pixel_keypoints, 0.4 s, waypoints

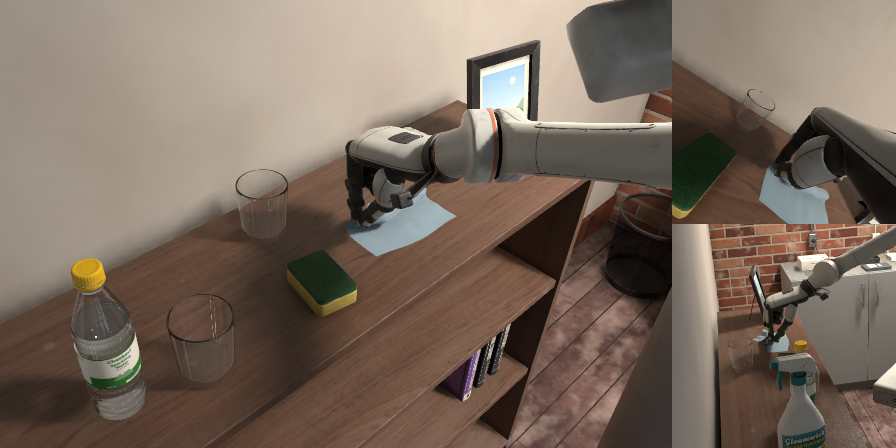R 40 -17 1032, -19 62 76, -58 -70 42, 0, tips 20 58 177, 24 73 178, 9 64 89, -15 61 79, -31 60 72. Camera 1631, 3 -79 -62

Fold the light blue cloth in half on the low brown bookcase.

R545404499531493499521477501t504520493i503481492m500500500r500500500l501499501
